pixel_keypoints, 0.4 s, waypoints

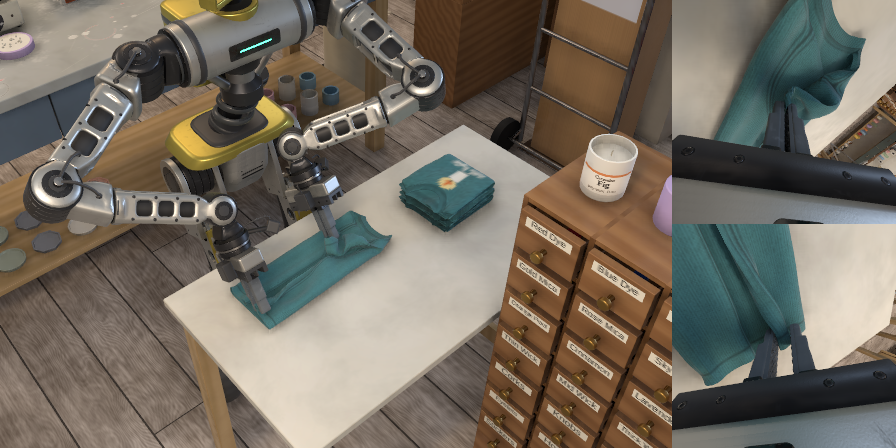R -146 157 1442, 36 88 30, 53 7 -84, 16. L -10 22 1566, 37 89 27, 75 -12 -64, 2. Base. Camera 1139, -2 -72 -70

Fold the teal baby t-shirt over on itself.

R394524500412601505422607502 L467434511494508504488511502
